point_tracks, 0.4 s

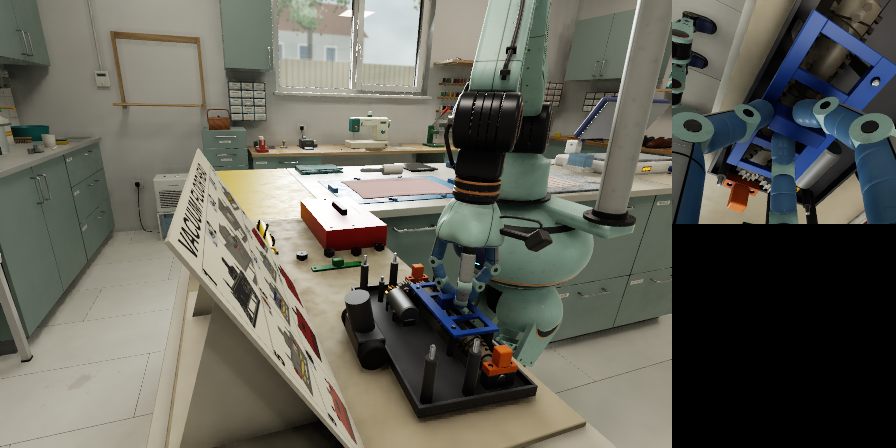R 187 106 537, -2 94 33, -97 5 -22, 16, tips 0 -17 147, 14 8 147, -13 7 147. Base. Camera 353, 2 -94 -33
0: (470.3, 217.9, 0.498)
1: (469.1, 291.8, 0.541)
2: (447.6, 294.1, 0.533)
3: (0.000, -0.017, 0.147)
4: (0.014, 0.008, 0.147)
5: (-0.013, 0.007, 0.147)
base: (0.000, 0.000, 0.000)

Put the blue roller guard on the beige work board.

0: (471.4, 210.3, 0.495)
1: (465.2, 285.7, 0.536)
2: (453.3, 286.9, 0.532)
3: (0.000, -0.002, 0.141)
4: (0.000, 0.001, 0.139)
5: (0.001, 0.000, 0.139)
